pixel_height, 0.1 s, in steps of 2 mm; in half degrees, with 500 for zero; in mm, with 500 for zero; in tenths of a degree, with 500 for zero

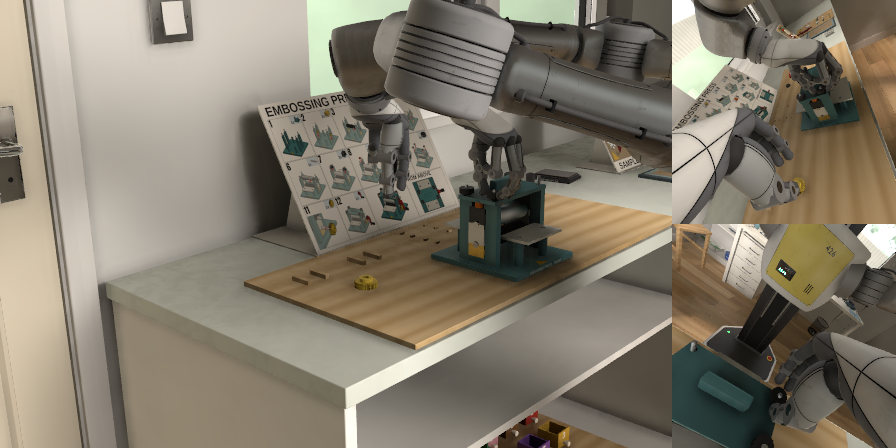R 248 366 1385, -1 100 -1, 66 0 -75, 24, tips 15 31 134, 26 72 135, 7 71 135, -11 44 71. L 73 323 1268, 0 100 0, -27 0 -96, 29, tips 15 -28 134, 25 -73 136, 7 -73 135, -11 -44 72. Base. Camera 1281, -1 29 96, 100 3 0

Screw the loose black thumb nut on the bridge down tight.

R494188457501485499494t500502500i500496500m500496500r500500499 L391183479500500500499t500500500m500500500r500500500 B500500500
